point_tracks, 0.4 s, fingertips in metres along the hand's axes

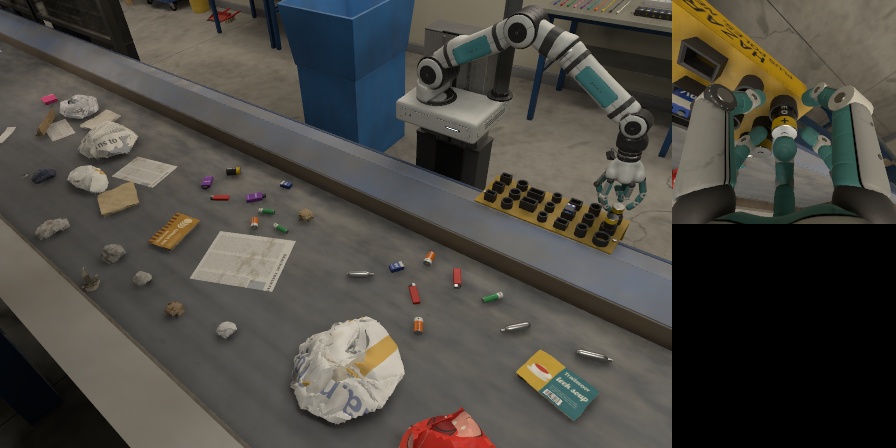R 840 -58 1454, 9 85 51, 56 38 -73, 50, tips 0 -47 147, 44 -15 147, 18 24 147, 13 -17 93, -29 -10 147. Base. Camera 1189, -8 -74 -66
0: (625.1, 166.9, 1.392)
1: (605.3, 199.5, 1.479)
2: (628.3, 207.7, 1.428)
3 thumb: (0.000, -0.047, 0.147)
4 index: (0.044, -0.015, 0.147)
5 middle: (0.018, 0.024, 0.147)
6 ring: (0.013, -0.017, 0.093)
7 little: (-0.029, -0.010, 0.147)
base: (0.000, 0.000, 0.000)

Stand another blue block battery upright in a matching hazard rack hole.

0: (622.4, 157.2, 1.365)
1: (602.1, 191.0, 1.452)
2: (626.3, 198.5, 1.404)
5 middle: (0.018, 0.025, 0.147)
6 ring: (0.013, -0.017, 0.094)
7 little: (-0.029, -0.010, 0.148)
